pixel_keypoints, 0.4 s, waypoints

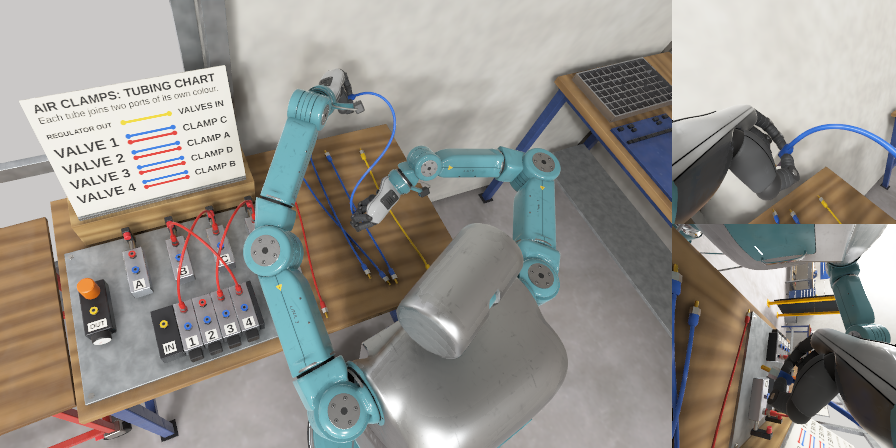R 41 -19 1133, -72 19 66, -34 74 -58, 2, tips 19 34 106, 19 57 107, 7 45 63. L 34 -291 1054, 44 17 89, 12 96 -24, 2, tips 18 -34 106, 19 -57 108, 7 -45 62. Base. Camera 1125, 12 -49 -86

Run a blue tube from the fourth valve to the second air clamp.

R553472499515484497514490501t502508496i501492496m500499500 L490280499514318500513310498t501493497i501508495m500500500 B478604619
